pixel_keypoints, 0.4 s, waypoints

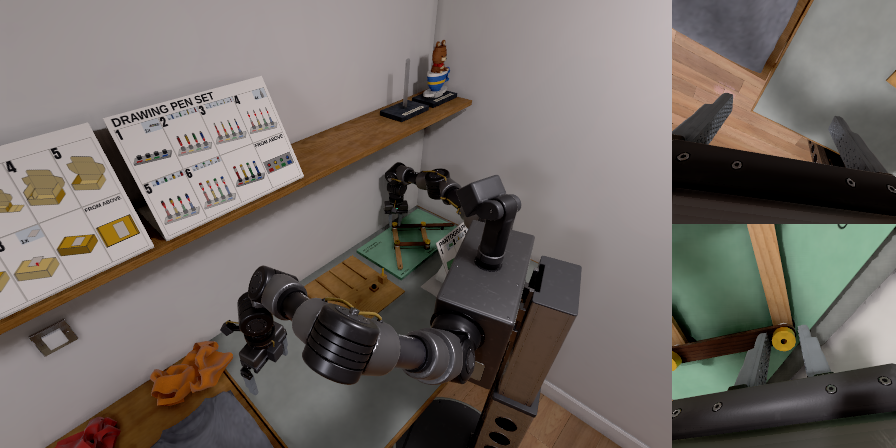R 291 -4 1900, 4 80 59, -100 3 3, 33. L -164 357 943, 4 80 59, 49 -53 69, 110. Base. Camera 1201, -4 -80 -59

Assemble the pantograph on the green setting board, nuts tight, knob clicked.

R559467500562494506553500493 L425669500448685500416747500 B500500500
